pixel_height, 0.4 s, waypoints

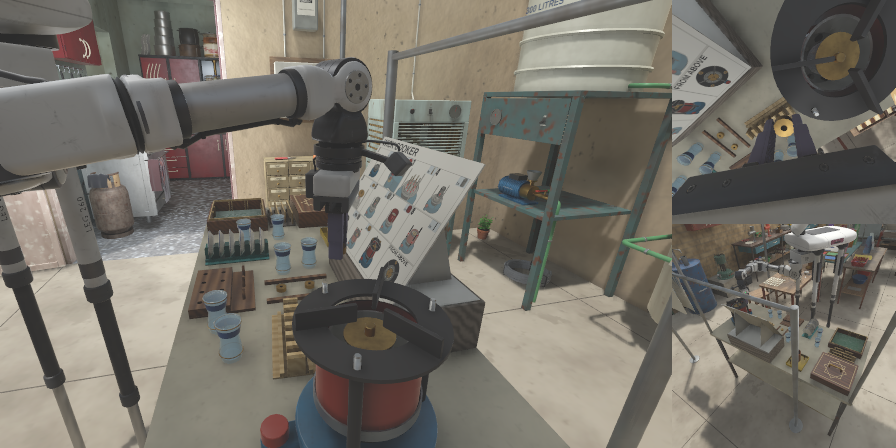R 6 210 465, 1 100 0, -19 0 -98, 24. Base. Camera 471, 1 35 94, 100 -2 0

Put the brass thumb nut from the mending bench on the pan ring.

R357299272500497501476 B500500500
